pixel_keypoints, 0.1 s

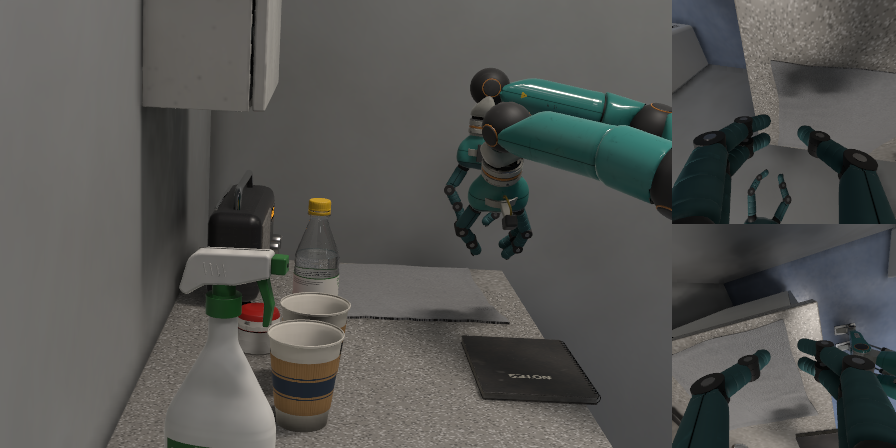R 256 -16 1790, -10 98 15, 98 13 -18, 29, tips 0 -24 145, 12 23 147, -12 23 147. L 245 35 1530, 1 73 68, -100 4 -3, 29, tips 0 24 145, 12 -23 147, -12 -23 147. Camera 503, 5 -97 -24

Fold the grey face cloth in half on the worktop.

R636388495613482495643486499t500500500i500500500m500500500 L661446500636533500670531500t500500500i500500500m500500500
